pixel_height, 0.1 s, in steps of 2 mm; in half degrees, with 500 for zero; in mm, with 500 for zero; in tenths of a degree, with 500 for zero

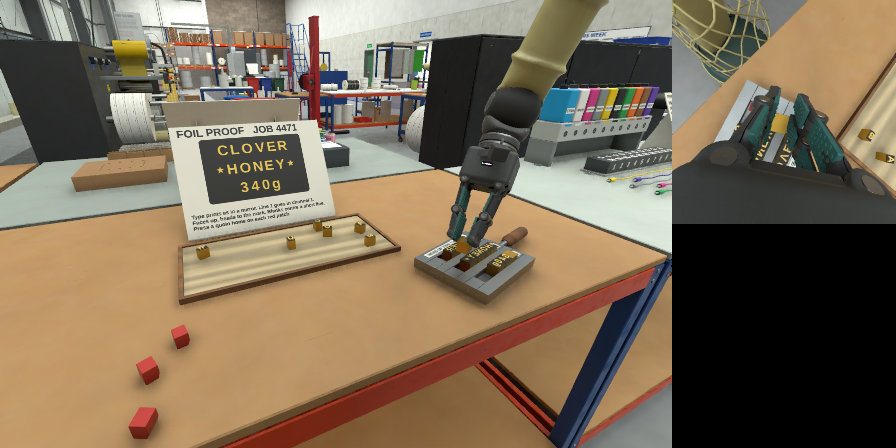R 227 254 495, -35 84 -42, -77 -1 64, 21. Base. Camera 1210, 0 43 90, 100 0 0

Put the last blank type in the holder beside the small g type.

R477237477500511500494
